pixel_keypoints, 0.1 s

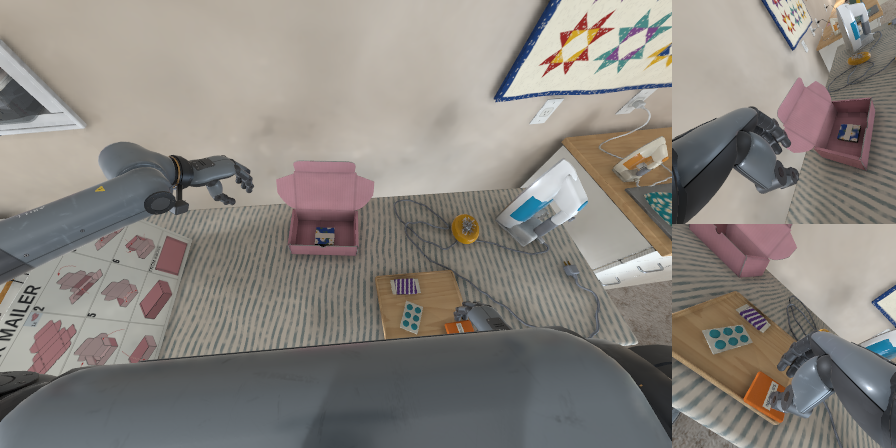R 337 269 641, 1 51 86, -11 -86 51, 33, tips 17 22 123, 26 72 125, 6 72 125, -15 73 121. L -241 -76 609, 10 42 90, -66 71 -26, 32, tips 17 -22 124, 26 -71 124, 6 -71 125, -15 -71 121. Base. Head -5 59. Camera 1661, 0 -51 -86

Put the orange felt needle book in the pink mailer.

R651641500632672497624634503t500497500i500502500m500502500r500501500 L375406499395462501409444497t500500500i500499500m500500500r500501500 B500500500 E500499
